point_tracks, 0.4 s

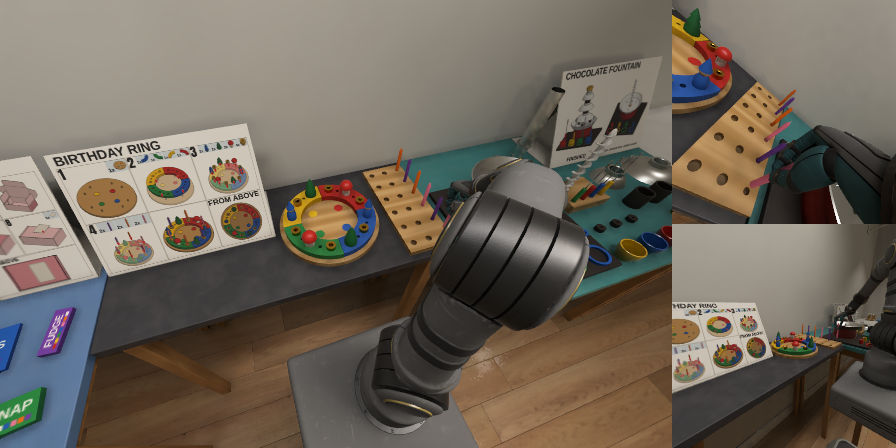R 286 -33 669, 0 63 78, -6 -77 63, 1, tips 14 35 104, 18 47 105, 3 50 105. Base. Camera 617, 0 -63 -78
0: (469.5, 171.6, 0.576)
1: (452.4, 212.6, 0.663)
2: (449.7, 206.4, 0.676)
3: (0.014, 0.035, 0.104)
4: (0.018, 0.047, 0.105)
5: (0.003, 0.050, 0.105)
base: (0.000, 0.000, 0.000)

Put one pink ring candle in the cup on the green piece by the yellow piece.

0: (448.7, 157.3, 0.543)
1: (433.4, 202.3, 0.630)
2: (430.6, 196.2, 0.643)
3: (0.013, 0.043, 0.101)
4: (0.018, 0.043, 0.103)
5: (0.003, 0.044, 0.102)
